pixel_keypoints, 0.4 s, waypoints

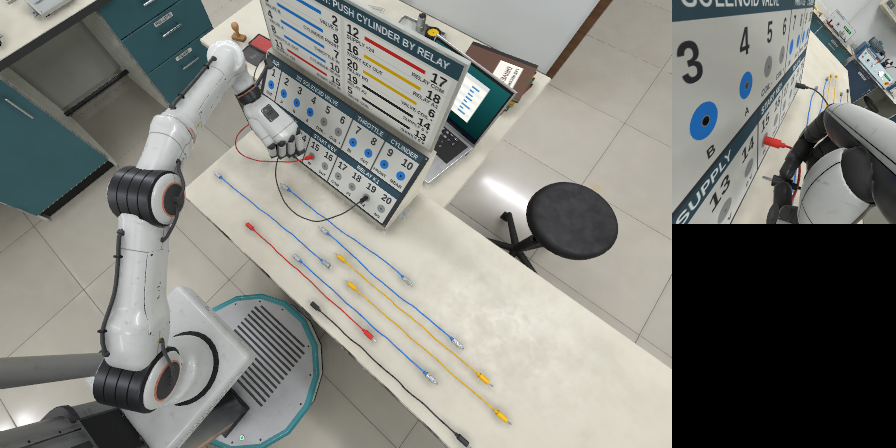R -151 -223 956, 1 46 89, 77 56 -30, 0, tips 24 52 154, 26 79 156, 9 64 89, -14 61 79, -32 60 72. Base. Camera 892, -5 -35 -93

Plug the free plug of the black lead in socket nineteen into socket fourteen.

R445350499448390501455396498t502506497i502493497m500501500r500501499l501500501 B500500500
